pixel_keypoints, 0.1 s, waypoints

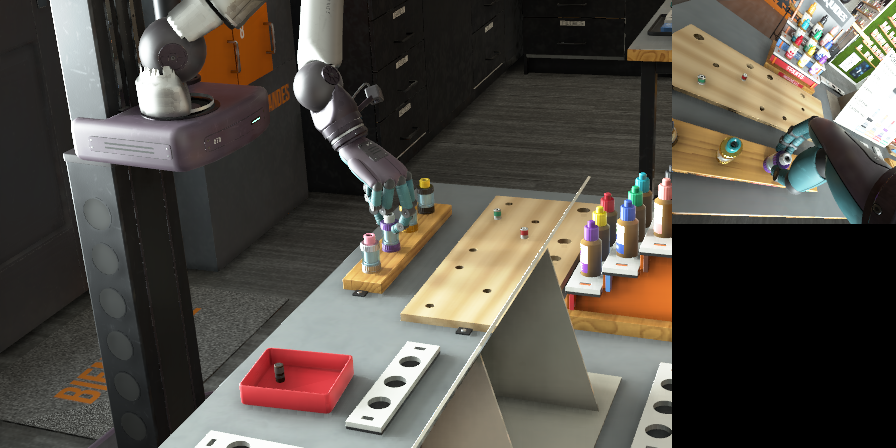R 84 -5 1748, 7 91 40, 76 21 -61, 20, tips 17 29 124, 24 64 125, 5 65 125, -10 43 56, -22 42 51. Base. Camera 733, -8 -92 -38

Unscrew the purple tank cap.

R547386499544494494560495504t497518494i499491498m500489496r500500500l501499501 B500500500
